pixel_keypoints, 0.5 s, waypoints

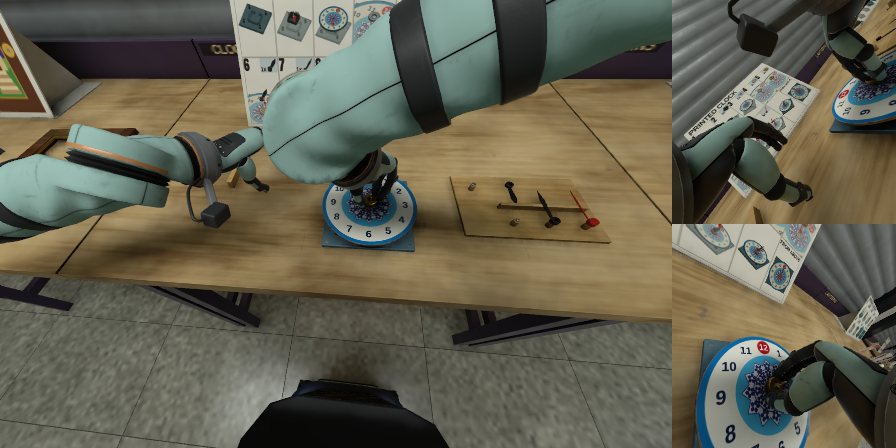R 56 -44 367, 4 54 84, 78 -54 31, 20, tips 12 23 104, 20 55 105, 6 56 105. L -106 -95 387, 26 21 94, -47 88 -6, 60, tips 13 -3 104, 18 -75 105, 4 -75 105. Base. Camera 331, -4 -54 -84

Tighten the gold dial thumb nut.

R543362500534478477534441522t500493500i500507500m500506500 L389352500427448500450385500t500500500i501500500m500501500 B500500500
